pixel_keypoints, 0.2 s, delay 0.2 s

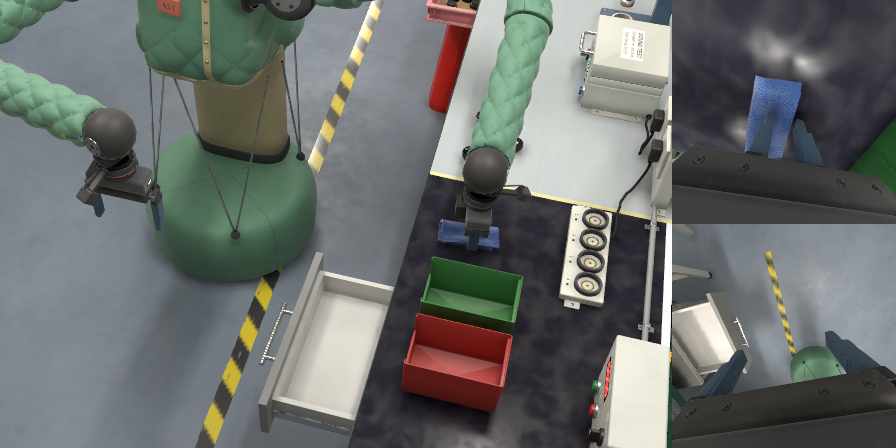R -385 -15 1667, -2 66 75, -96 -21 17, 110. L 283 29 1852, 0 62 78, -13 78 -62, 28. Camera 2172, 1 -66 -75

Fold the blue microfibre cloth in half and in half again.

R283419500326498500262476500 L642466502
